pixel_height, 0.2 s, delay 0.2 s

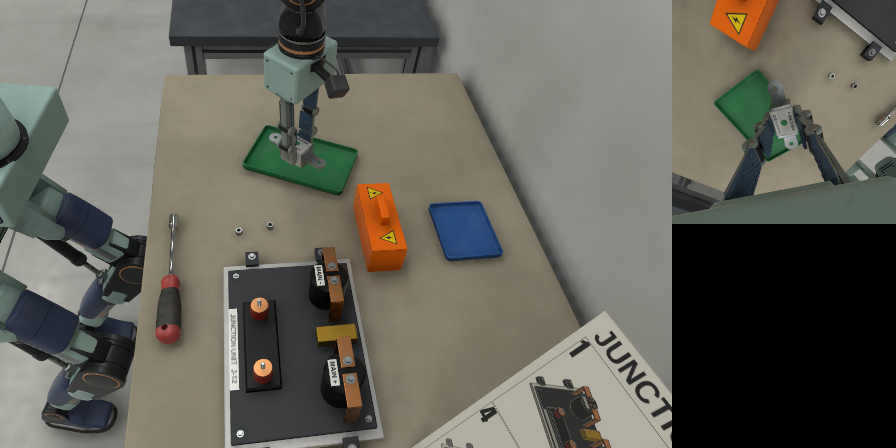R -11 575 636, 0 100 1, -58 1 -81, 31. Camera 674, 7 77 63, 100 -9 0

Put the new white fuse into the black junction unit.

R290168110499523501469
